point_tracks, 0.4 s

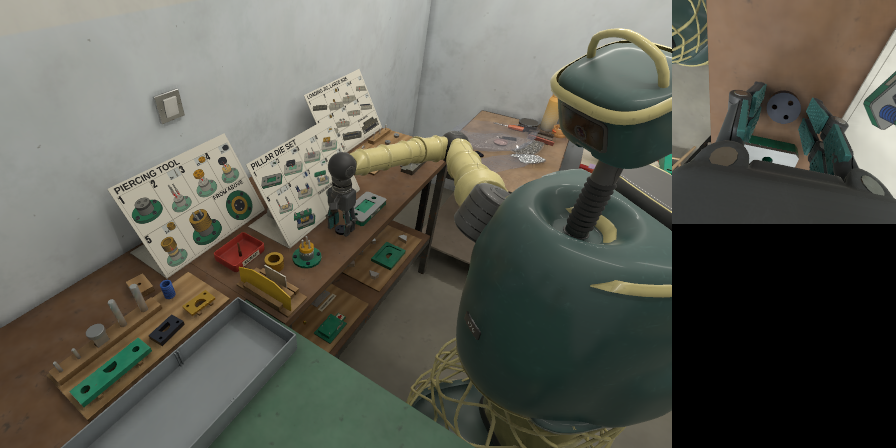R 18 4 1324, 0 78 63, -80 -38 47, 56. Base. Camera 866, 0 -78 -63
0: (340.8, 195.3, 1.249)
1: (349.4, 228.5, 1.307)
2: (331.6, 220.1, 1.342)
base: (0.000, 0.000, 0.000)

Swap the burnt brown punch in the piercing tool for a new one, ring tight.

0: (341.0, 197.1, 1.253)
1: (349.6, 230.1, 1.311)
2: (331.8, 221.6, 1.346)
